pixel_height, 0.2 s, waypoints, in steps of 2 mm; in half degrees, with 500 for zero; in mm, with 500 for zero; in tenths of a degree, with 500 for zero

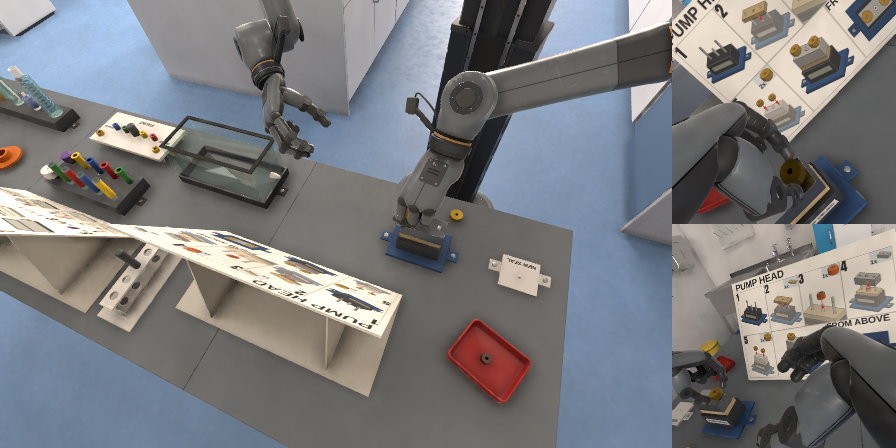R -80 449 488, 76 55 -34, -42 1 -91, 62, tips 17 7 124, 27 86 124, 6 86 124, -13 40 66. L 101 529 343, 2 100 1, 56 -2 83, 13, tips 17 -26 123, 25 -68 124, 6 -44 70, -13 -41 61. Base. Camera 1420, -7 85 53, 100 8 0

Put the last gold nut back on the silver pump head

R313134485500500500499t500499500i500500500m500500500r500500500 L411213446498443499513t501510500i501493501m500500503r500500503 B500500499
